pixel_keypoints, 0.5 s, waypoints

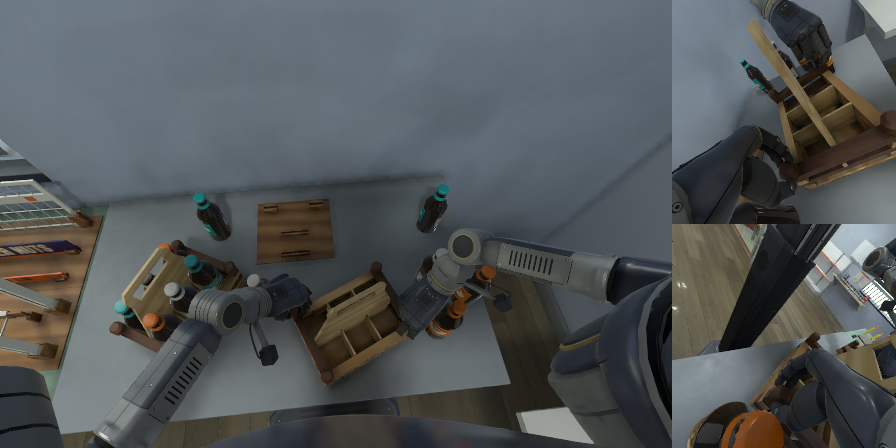R 174 221 730, -1 50 87, -73 59 -35, 19, tips 14 28 124, 24 63 125, 6 62 126, -10 41 57, -22 41 51. L -93 196 745, 0 50 87, -79 53 -30, 19, tips 15 -28 124, 24 -62 126, 6 -62 125, -10 -43 56, -22 -42 51. Base. Head -6 60. Camera 854, 0 -50 -87

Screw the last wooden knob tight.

R590624500581643495572649506t503516496i499492498m500491497r500502499l501499500 L451602499454632503462622496t502488498i498510496m500503499r500501500l501501501 B500500500 E500500
